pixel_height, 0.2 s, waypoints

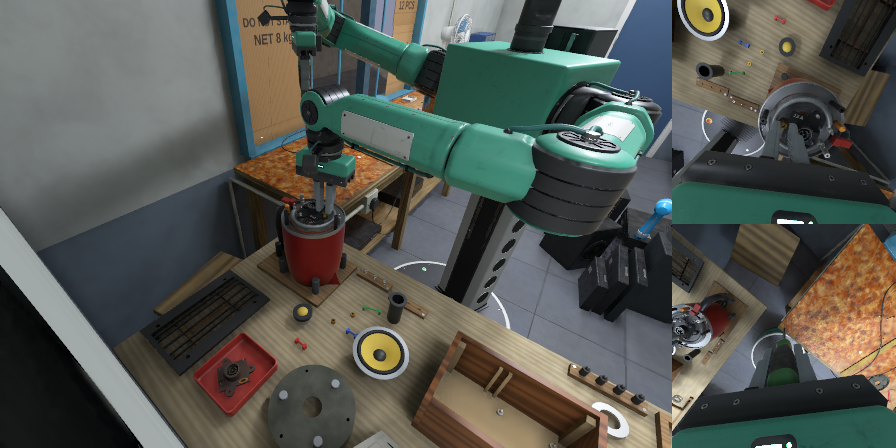R -78 201 876, 0 100 0, -22 0 97, 29. L -12 373 549, 0 100 0, -90 0 43, 12. Base. Camera 602, 2 61 79, 100 -4 0

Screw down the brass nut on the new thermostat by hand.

R303082402500499500471 L324203236500455500503 B500500499
